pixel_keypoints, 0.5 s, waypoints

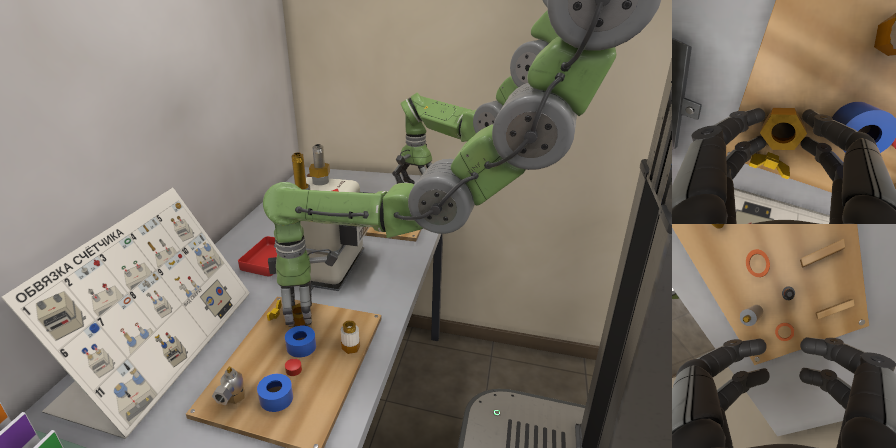R 248 -108 1515, 7 88 47, -75 -26 61, 33, tips 18 -25 130, 18 24 131, -18 24 130, -18 -24 131. L -78 185 1034, 7 88 46, 5 46 -89, 41, tips 18 28 147, 18 -29 146, -18 -29 146, -18 29 146. Base. Camera 1370, -7 -88 -46

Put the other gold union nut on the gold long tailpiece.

R578393500584449502572444498t500500500i500500500m500500500r500500500 L456559501463637514463623489t500471489i500539484m500539484r500461483 B500500500
